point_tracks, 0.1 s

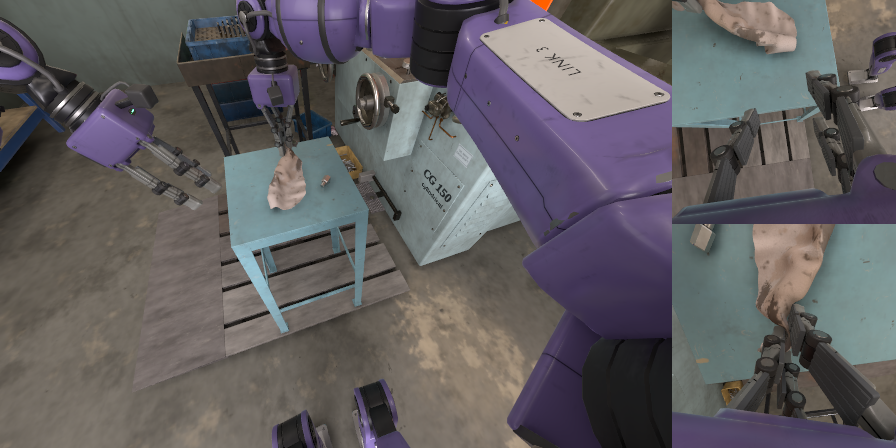R -130 -211 585, 0 66 75, -100 -2 2, 0. L -270 -85 443, 48 44 76, 36 69 -63, 60. Camera 1199, 0 -58 -81
0: (276.1, 91.8, 0.494)
1: (289.1, 142.4, 0.584)
2: (281.5, 142.3, 0.585)
10: (126.4, 135.6, 0.351)
11: (198.1, 192.4, 0.418)
12: (198.9, 169.3, 0.468)

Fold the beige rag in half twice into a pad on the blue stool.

0: (276.1, 91.7, 0.494)
1: (290.1, 142.3, 0.584)
2: (280.6, 142.2, 0.585)
10: (134.0, 134.5, 0.347)
11: (200.7, 195.5, 0.416)
12: (205.3, 168.4, 0.463)
